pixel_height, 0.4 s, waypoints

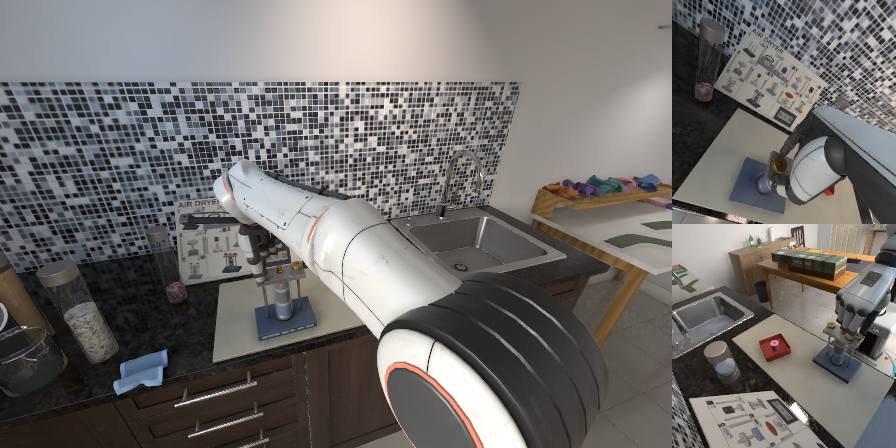R -189 425 572, 1 100 -1, -15 1 99, 21, tips 21 37 176, 22 97 178, 9 62 105, -14 57 94, -30 55 85. Camera 618, 0 46 89, 100 0 0

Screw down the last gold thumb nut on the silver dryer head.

R260268194500445502499t500500500i499500500m500500500r500500500l500500500
